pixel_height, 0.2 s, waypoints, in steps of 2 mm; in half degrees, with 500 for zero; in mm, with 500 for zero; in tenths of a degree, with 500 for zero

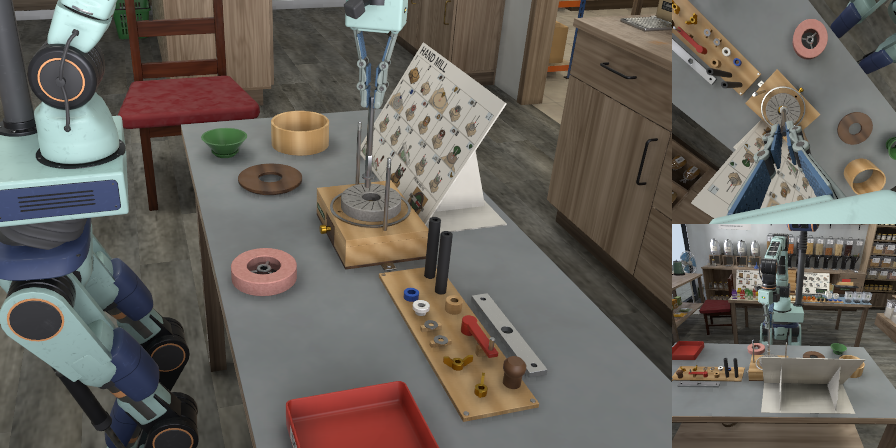R 73 429 1227, -1 100 -1, -97 -1 25, 9. Base. Camera 1521, 1 49 87, 100 -2 0

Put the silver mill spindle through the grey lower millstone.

R374101539501500499491 B500500500
